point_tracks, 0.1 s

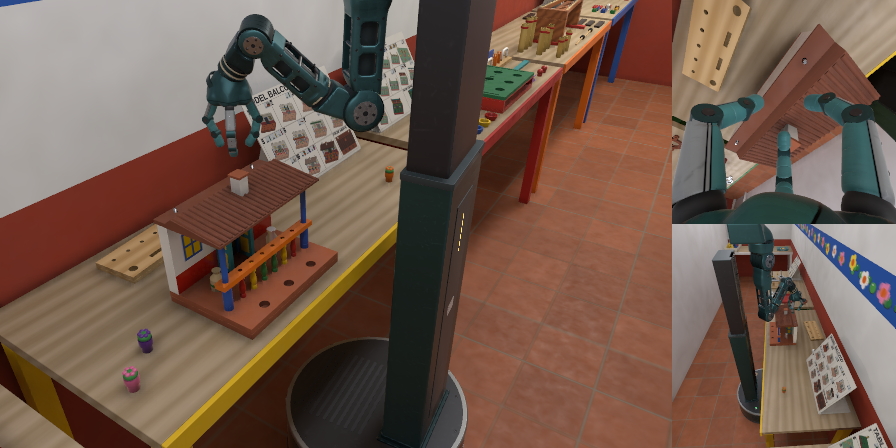R -222 -175 1195, -1 86 50, 92 21 -34, 55, tips 0 -36 152, 31 18 152, -31 18 152. Base. Camera 774, 0 -85 -53
0: (228.3, 88.0, 1.135)
1: (218.6, 139.7, 1.208)
2: (248.0, 145.2, 1.183)
3: (0.000, -0.036, 0.152)
4: (0.031, 0.018, 0.152)
5: (-0.031, 0.018, 0.152)
base: (0.000, 0.000, 0.000)

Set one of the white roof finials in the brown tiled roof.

0: (229.9, 88.6, 1.175)
1: (222.6, 137.8, 1.252)
2: (246.7, 144.3, 1.222)
3: (0.000, -0.033, 0.152)
4: (0.028, 0.016, 0.152)
5: (-0.028, 0.016, 0.152)
